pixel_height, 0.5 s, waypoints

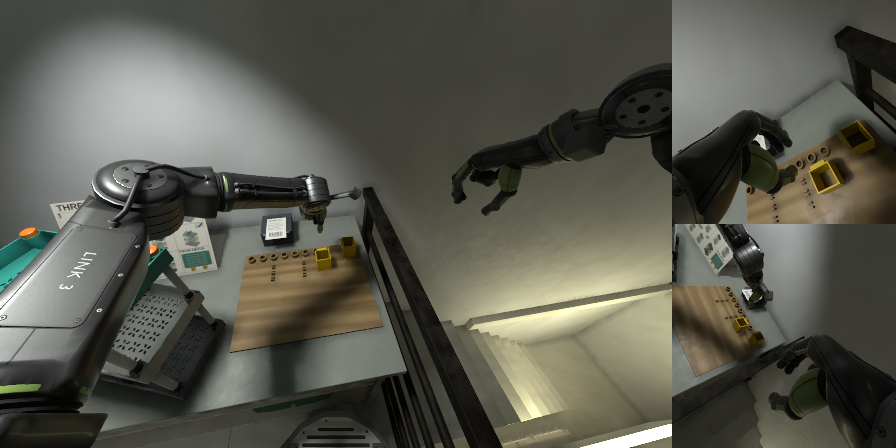R 265 267 344, 0 100 0, -64 0 77, 35, tips 15 22 124, 23 72 125, 6 71 125, -10 40 66, -21 39 60. L -56 491 519, 0 100 0, 21 0 -98, 26, tips 15 -27 124, 23 -67 125, 6 -67 125, -10 -40 66, -22 -39 59. Base. Head 0 43. Camera 686, 0 68 73, 100 0 0

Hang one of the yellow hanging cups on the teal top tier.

R473201420500500500501t500500500m500500500r500500499l500500500 L320249066500500500501t500500500i500500500m500500500r500500500l500500500 B500500500 E501500
